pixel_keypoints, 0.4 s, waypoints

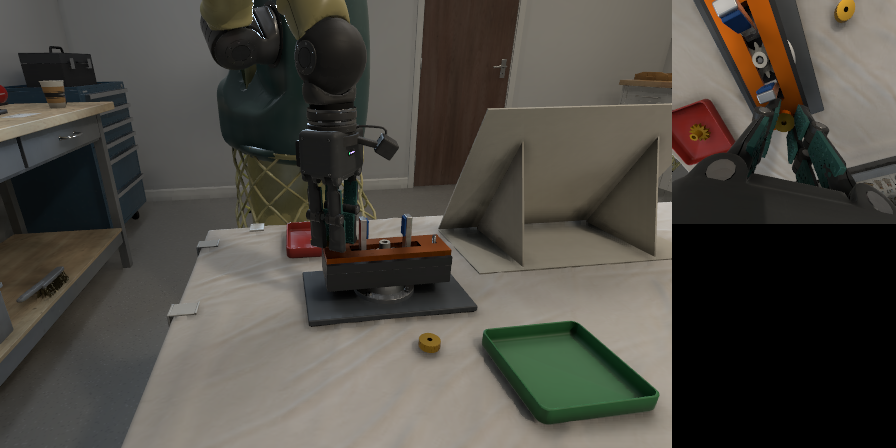R -3 12 574, 2 93 38, -49 33 -80, 20. Base. Camera 334, -1 -93 -37

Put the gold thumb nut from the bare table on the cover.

R495388503506504511487524490 B500500500
